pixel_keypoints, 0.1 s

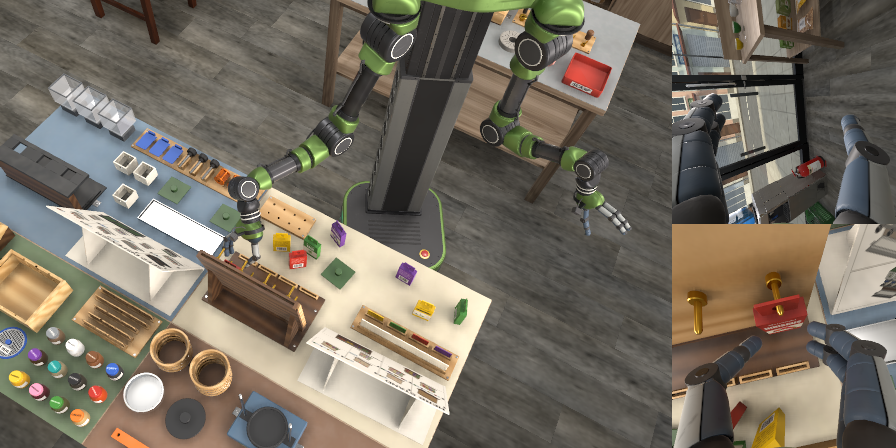R -307 105 1824, -40 76 51, -80 -56 22, 50, tips 0 -34 145, 12 34 147, -12 33 146. L 852 18 1837, 51 85 14, -38 8 92, 126, tips 0 75 145, 12 -74 147, -12 -74 147. Base. Camera 2602, 8 -49 -87

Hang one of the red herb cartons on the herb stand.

R414506500409557500395540499t500506499i500496499m500496500 L749459500
